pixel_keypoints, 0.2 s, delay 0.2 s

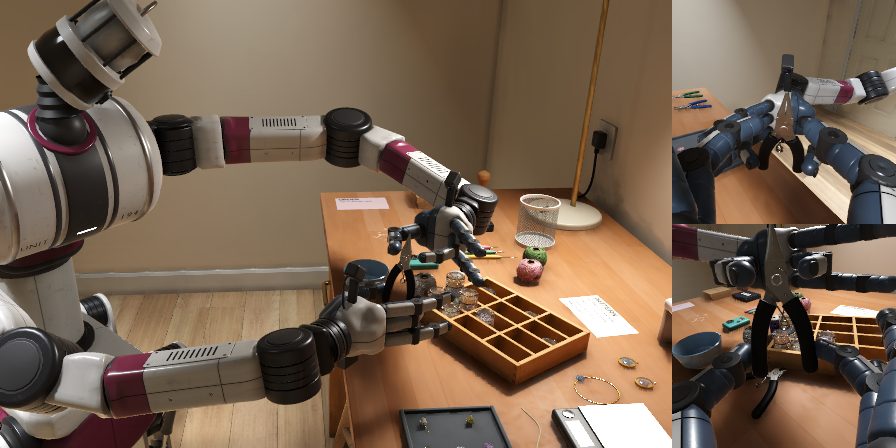R 90 106 933, 62 -27 73, 78 25 -57, 45, tips 0 -32 145, 23 78 145, 0 30 146, -23 78 145. L 111 41 937, -56 28 -78, -83 -22 52, 31, tips 0 25 145, 23 -101 131, 0 -24 147, -23 -103 129. Camera 576, 0 -92 -39

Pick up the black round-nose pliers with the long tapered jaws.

R510654500546598496574614505t500511498i500500500m500483496r500500500 L605506497558536495586547498t500500500i500497497m500500500r500500500
